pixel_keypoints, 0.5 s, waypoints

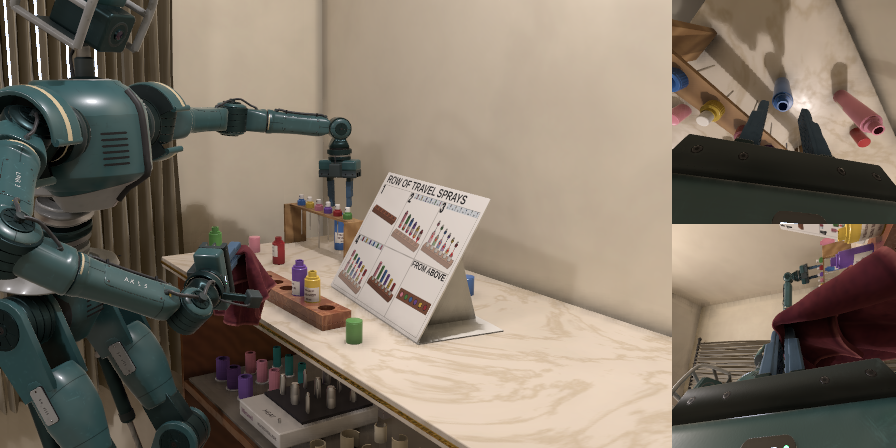R -189 49 1406, 24 -44 87, 8 90 43, 5. L 13 -61 2140, 2 98 19, 93 5 -35, 40. Base. Camera 497, 0 -98 -20

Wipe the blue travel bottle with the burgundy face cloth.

R374586500397530501398544499 L502417501 B500500500
